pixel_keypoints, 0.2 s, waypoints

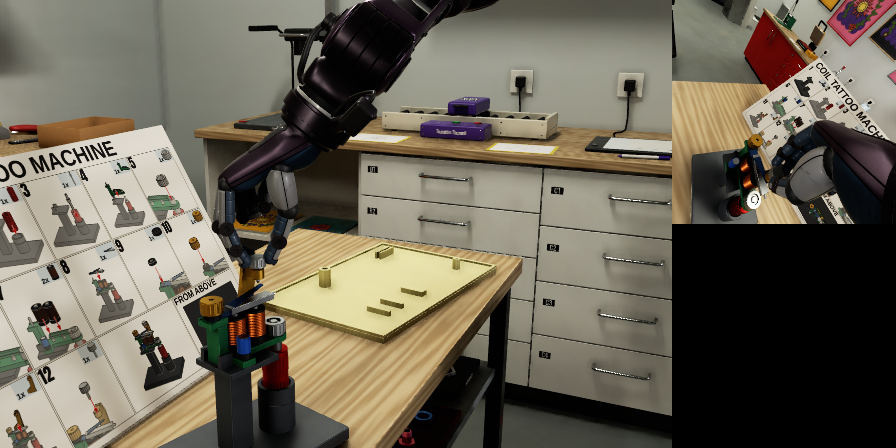R -70 26 672, 0 96 26, -100 0 2, 8, tips 12 29 104, 20 50 105, 5 49 104, -8 35 48, -18 34 43. Base. Camera 402, 0 -96 -27

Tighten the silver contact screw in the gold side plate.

R416338495439539495401537498t500496500i500505500m500504500r500499501l500500500 B500500500
